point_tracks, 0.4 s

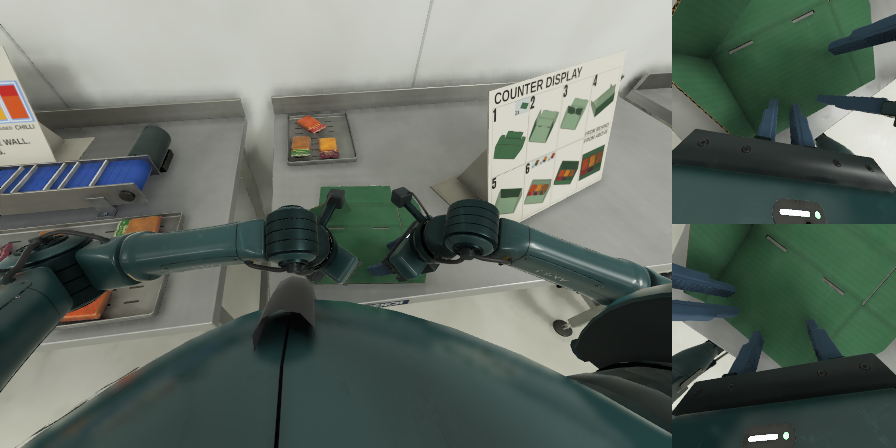R 96 68 520, -38 30 87, 63 -61 48, 62. L 10 74 507, 31 28 91, 77 48 -41, 17. Base. Head -8 52. Camera 480, 0 -62 -79
0: (423.6, 243.1, 0.416)
1: (371.6, 271.4, 0.501)
2: (393.7, 244.0, 0.540)
10: (317.7, 249.4, 0.397)
11: (347.8, 266.4, 0.499)
12: (332.8, 256.0, 0.514)
base: (0.000, 0.000, 0.000)
head: (-0.141, 0.908)

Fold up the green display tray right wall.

0: (446.0, 219.4, 0.424)
1: (402.0, 238.5, 0.530)
2: (414.2, 231.6, 0.542)
10: (319.2, 255.1, 0.401)
11: (357.7, 272.3, 0.498)
12: (323.2, 251.2, 0.527)
